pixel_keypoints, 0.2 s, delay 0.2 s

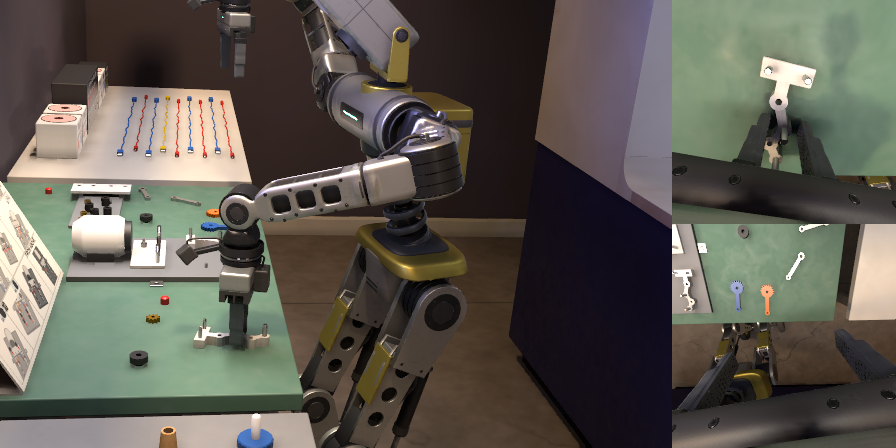R -228 -345 1906, -7 94 33, -36 -33 87, 110. L -156 171 1382, -7 94 33, 6 -32 94, 32. Base. Camera 1547, 7 -94 -33

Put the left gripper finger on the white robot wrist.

R398182500 L405559501405653501399674501 B500500500
